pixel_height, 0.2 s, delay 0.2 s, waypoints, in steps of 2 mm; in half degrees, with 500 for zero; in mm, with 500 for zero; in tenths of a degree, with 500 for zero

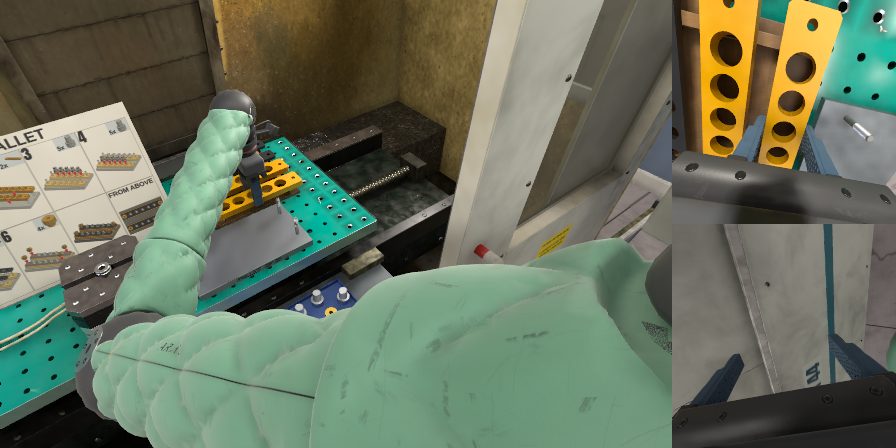R 514 843 405, -47 58 67, 36 81 -45, 110. L -217 583 710, 0 100 0, 56 0 -83, 46. Base. Camera 1568, -3 70 72, 100 4 0

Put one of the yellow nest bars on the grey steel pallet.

R586364362500500500500 L245186513499500500490 B500500500
